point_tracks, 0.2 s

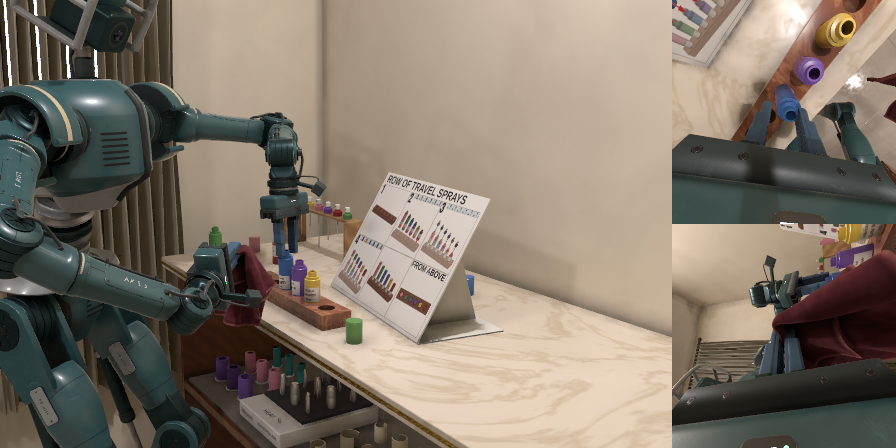R -189 49 1406, 24 -44 87, 8 90 43, 5. L -107 55 1650, 4 99 14, -58 14 -80, 32. Base. Camera 497, 0 -98 -20
0: (208.6, 282.4, 1.302)
1: (232.3, 243.7, 1.401)
2: (234.1, 255.4, 1.411)
10: (283.1, 193.3, 1.634)
11: (278.3, 250.1, 1.629)
12: (293.5, 246.2, 1.671)
base: (0.000, 0.000, 0.000)

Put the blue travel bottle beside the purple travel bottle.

0: (208.5, 282.4, 1.302)
1: (232.4, 244.7, 1.401)
2: (233.9, 254.2, 1.410)
10: (284.0, 189.7, 1.636)
11: (279.5, 246.4, 1.632)
12: (294.3, 242.5, 1.674)
